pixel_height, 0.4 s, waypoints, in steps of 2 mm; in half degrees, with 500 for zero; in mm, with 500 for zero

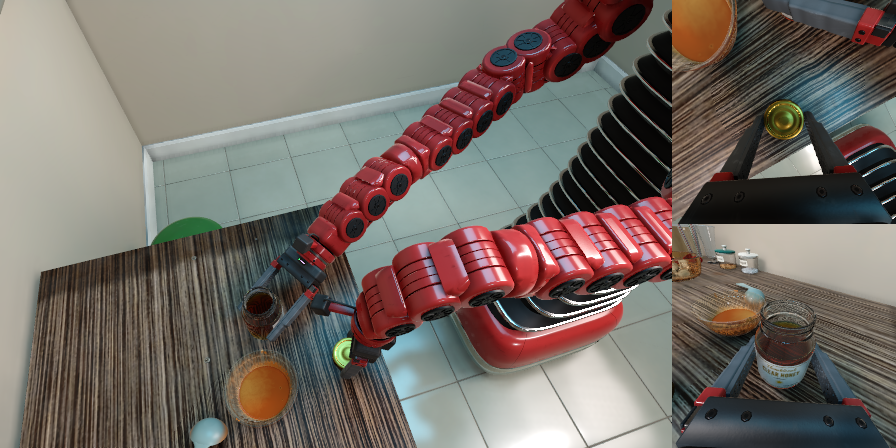R -141 703 293, -64 35 -68, -73 0 69, 69. L 20 723 239, -21 98 3, 18 0 98, 58. Camera 1488, 0 81 58, 100 1 0

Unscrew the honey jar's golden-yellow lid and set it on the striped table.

R258319393500500501511 L349352382500501499518
